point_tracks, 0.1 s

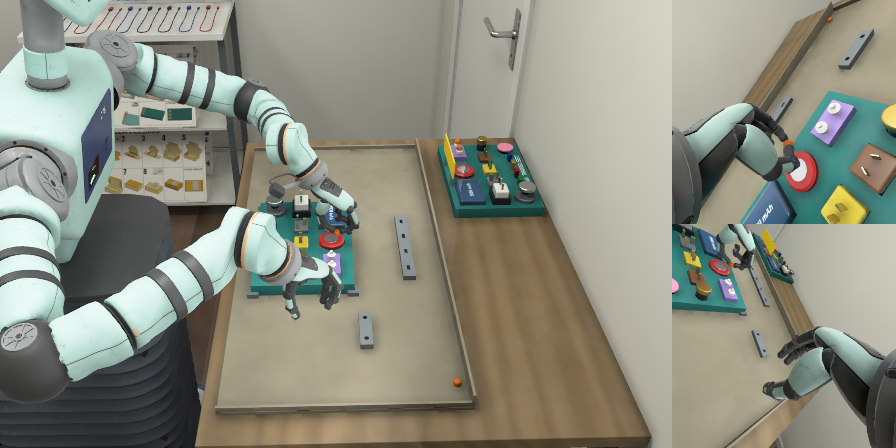R -38 124 1056, 1 81 59, 84 -33 43, 39, tips 12 14 105, 18 65 106, 4 65 105. L 5 18 1334, 1 81 59, -97 -13 20, 2, tips 15 -28 91, 15 -48 92, 5 -38 54. Base. Camera 1670, -1 -81 -59
0: (306.6, 242.3, 0.985)
1: (292.8, 312.4, 1.043)
2: (326.0, 297.9, 1.068)
3: (0.012, 0.014, 0.105)
4: (0.018, 0.065, 0.106)
5: (0.004, 0.065, 0.105)
10: (337.0, 179.3, 1.264)
11: (331.9, 231.5, 1.337)
12: (343.3, 233.0, 1.332)
13: (0.015, -0.028, 0.091)
14: (0.015, -0.048, 0.092)
15: (0.005, -0.038, 0.054)
base: (0.000, 0.000, 0.000)

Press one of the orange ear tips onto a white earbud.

0: (306.6, 242.4, 0.985)
1: (292.8, 312.5, 1.043)
2: (326.0, 297.9, 1.068)
5: (0.004, 0.064, 0.105)
10: (334.6, 188.6, 1.232)
11: (330.1, 241.7, 1.305)
12: (340.7, 243.2, 1.301)
13: (0.015, -0.031, 0.089)
14: (0.016, -0.044, 0.090)
